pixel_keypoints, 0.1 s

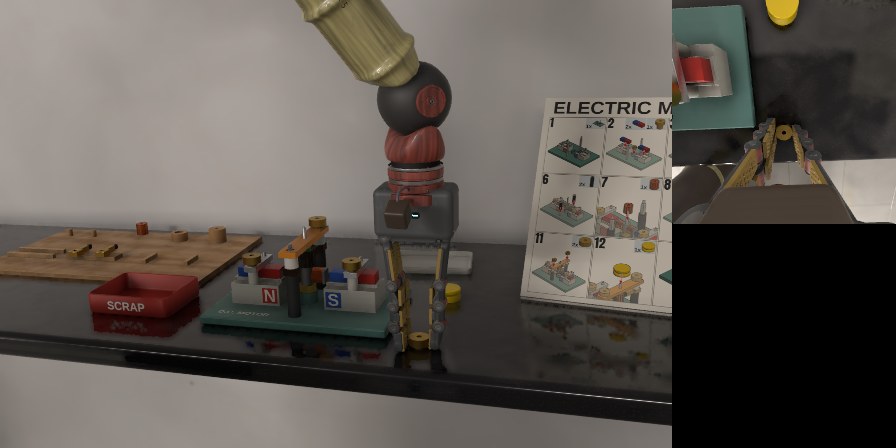R 100 128 881, 5 96 26, 95 3 -30, 26. Camera 376, -5 -97 -26

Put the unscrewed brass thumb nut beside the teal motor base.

R579514501560654502603658499
